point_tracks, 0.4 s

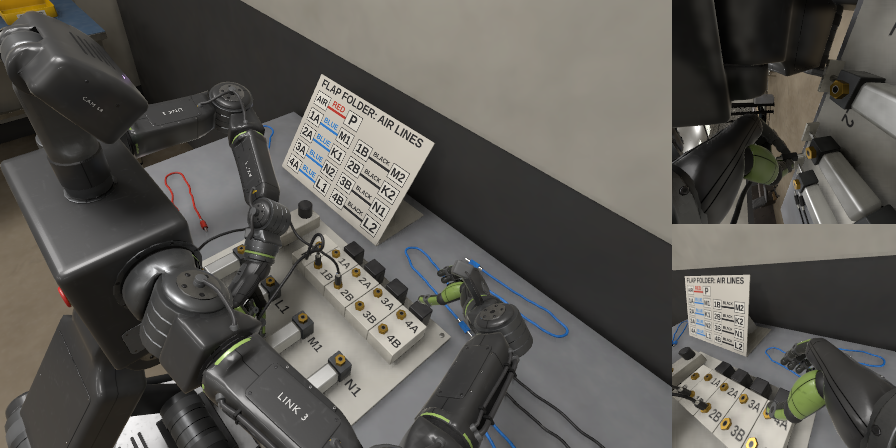R 193 123 834, -56 18 81, 64 -52 56, 60, tips 15 10 125, 21 84 125, 4 85 125, -12 85 122, -28 87 110. L -152 208 810, 35 93 13, 82 -37 43, 0, tips 14 -37 124, 16 -55 125, 7 -45 63, -10 -43 56, -22 -41 51. Base. Camera 826, 6 -70 -71
0: (485.8, 282.0, 0.736)
1: (423.0, 298.7, 0.811)
2: (444.1, 273.8, 0.856)
3: (0.015, 0.010, 0.125)
4: (0.021, 0.084, 0.125)
5: (0.004, 0.085, 0.125)
6: (-0.012, 0.085, 0.122)
7: (-0.028, 0.087, 0.110)
10: (230.5, 275.0, 0.795)
11: (259.4, 330.3, 0.814)
12: (249.8, 335.4, 0.806)
13: (0.014, -0.037, 0.124)
14: (0.016, -0.055, 0.125)
15: (0.007, -0.045, 0.063)
16: (-0.010, -0.043, 0.056)
17: (-0.022, -0.041, 0.051)
base: (0.000, 0.000, 0.000)

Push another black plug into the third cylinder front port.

0: (486.0, 282.2, 0.736)
1: (423.1, 298.9, 0.811)
2: (444.3, 274.0, 0.856)
10: (231.5, 278.9, 0.788)
11: (260.2, 332.9, 0.817)
12: (250.6, 338.1, 0.808)
13: (0.019, -0.068, 0.109)
14: (0.021, -0.028, 0.110)
17: (-0.022, -0.041, 0.052)
